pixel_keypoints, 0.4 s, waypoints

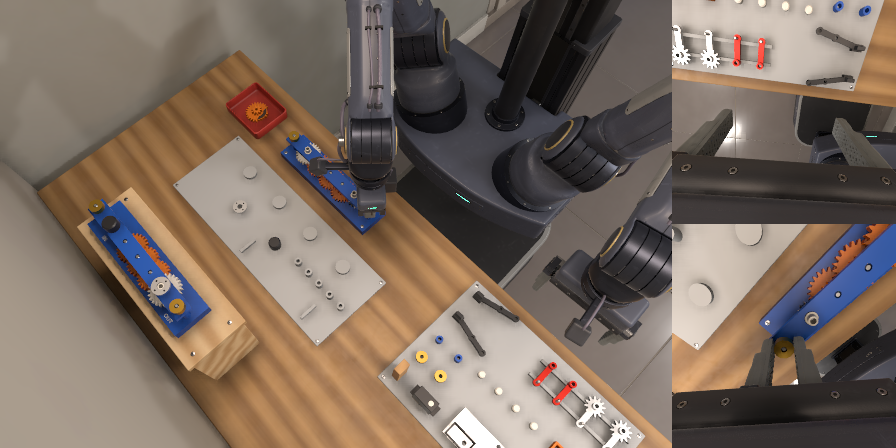R 63 -35 1021, 5 40 91, -4 -91 40, 21. L 360 130 823, 5 40 91, -70 -64 32, 110. Base. Camera 990, -4 -40 -91

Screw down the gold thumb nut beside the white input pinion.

R533424499526479504539462495 L766591500699584500771671500
